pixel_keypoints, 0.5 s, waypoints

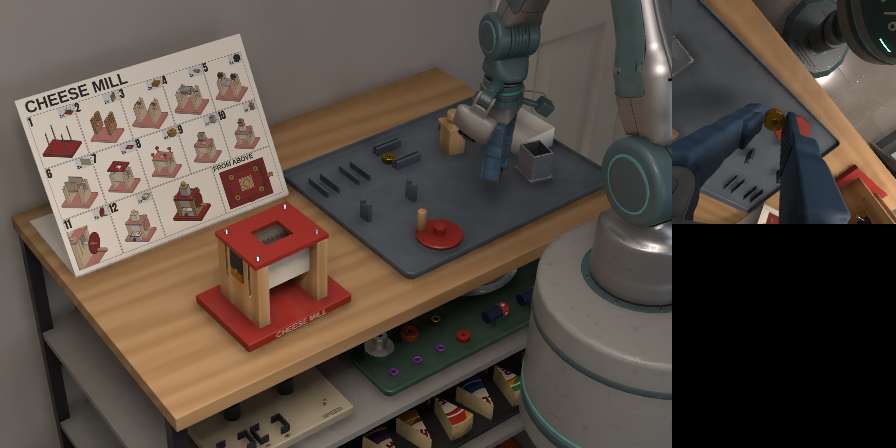R 262 -87 1884, -4 85 53, -42 47 -78, 25. Base. Camera 1165, 1 -81 -59

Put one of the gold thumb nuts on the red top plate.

R611326464606421460609430469 B500500500
